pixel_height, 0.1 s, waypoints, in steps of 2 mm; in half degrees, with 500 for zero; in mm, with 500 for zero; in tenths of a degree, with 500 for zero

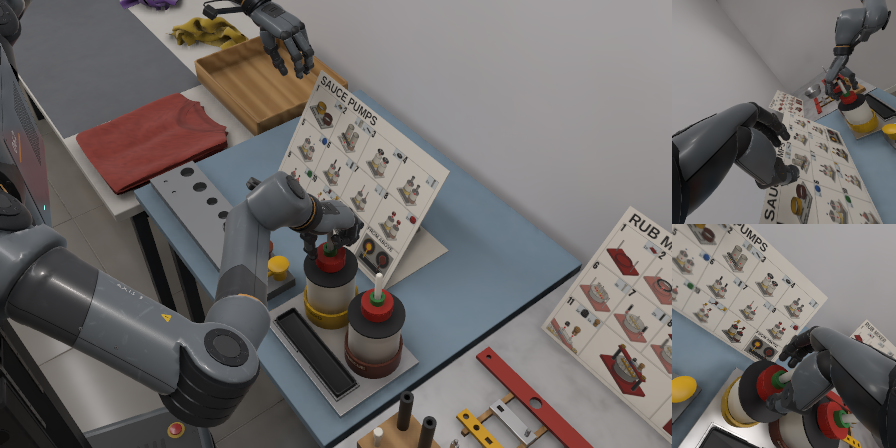R -14 904 778, 0 100 0, 82 0 57, 54, tips 16 11 124, 27 82 125, 6 82 125, -13 40 67. L -92 766 1135, 28 93 -24, -71 37 60, 40, tips 16 -18 124, 26 -75 125, 6 -75 125, -13 -40 67. Base. Camera 1967, 0 74 68, 100 0 0

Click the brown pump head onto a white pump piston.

R329234544500500500501t500500500i500500501m500500500r500500500 L291069600500500501499t500500500i500500500m500500500r500500500 B500500500
